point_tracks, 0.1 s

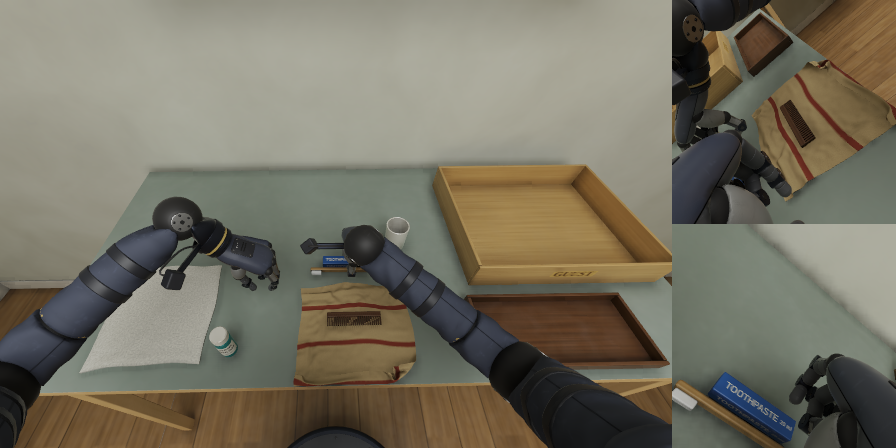R 34 90 727, 0 66 75, -1 -75 66, 31, tips 16 15 107, 16 78 108, 6 44 74, -10 40 66, -21 39 59. L -158 132 614, 0 66 75, -100 -1 1, 12, tips 15 -27 124, 15 -66 126, 6 -43 75, -10 -40 66, -21 -39 60. Base. Head 0 49. Camera 674, 0 -66 -75
0: (350.4, 227.5, 0.637)
1: (348.9, 267.0, 0.710)
2: (348.0, 250.4, 0.743)
3: (0.016, 0.015, 0.107)
4: (0.016, 0.078, 0.108)
5: (0.006, 0.044, 0.074)
6: (-0.010, 0.040, 0.066)
7: (-0.021, 0.039, 0.059)
10: (248.3, 252.0, 0.524)
11: (253.5, 284.9, 0.614)
12: (268.6, 285.1, 0.613)
13: (0.015, -0.027, 0.124)
14: (0.015, -0.066, 0.126)
15: (0.006, -0.043, 0.075)
16: (-0.010, -0.040, 0.066)
17: (-0.021, -0.039, 0.060)
base: (0.000, 0.000, 0.000)
head: (-0.001, 0.850)

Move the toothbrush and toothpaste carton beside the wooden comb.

0: (348.1, 221.1, 0.643)
1: (346.7, 261.0, 0.716)
2: (346.0, 244.3, 0.750)
4: (0.016, 0.080, 0.109)
10: (248.3, 252.1, 0.523)
11: (253.5, 285.0, 0.614)
12: (268.7, 285.1, 0.613)
14: (0.015, -0.067, 0.126)
